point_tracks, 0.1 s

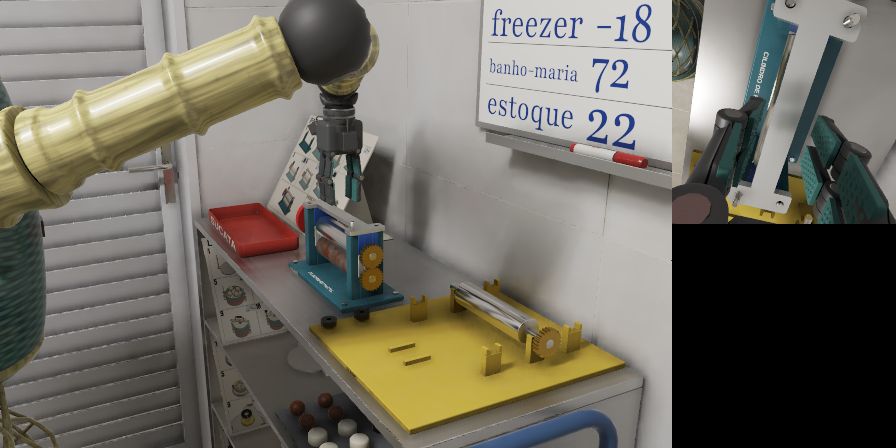R 9 -64 1354, 2 96 30, 90 -14 40, 44. Base. Camera 546, -2 -95 -30
0: (338.5, 132.9, 1.318)
1: (325.0, 193.4, 1.341)
2: (353.5, 189.6, 1.366)
base: (0.000, 0.000, 0.000)

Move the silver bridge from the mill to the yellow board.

0: (338.9, 144.5, 1.325)
1: (325.5, 204.6, 1.347)
2: (353.8, 200.5, 1.373)
